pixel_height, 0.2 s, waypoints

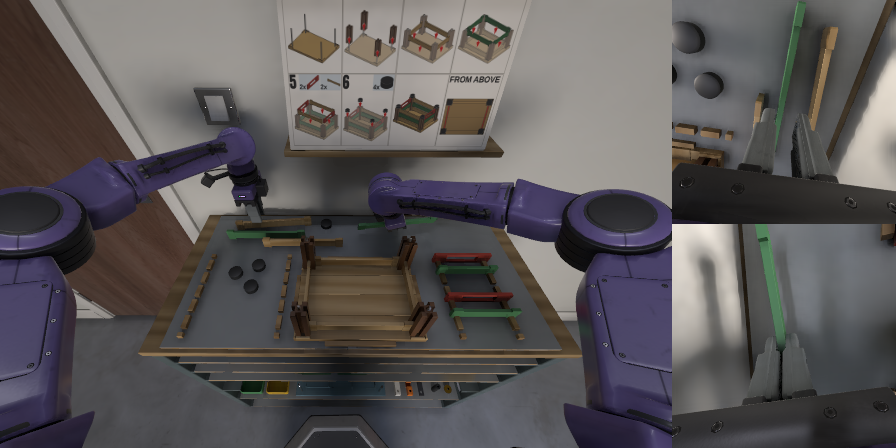R 183 520 502, 34 85 40, 11 39 -91, 7. L -223 482 495, 0 100 0, 1 0 100, 20. Base. Camera 593, 0 72 69, 100 0 0

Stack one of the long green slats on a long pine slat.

R386221112488501500493 L256214111500498501500 B500500500
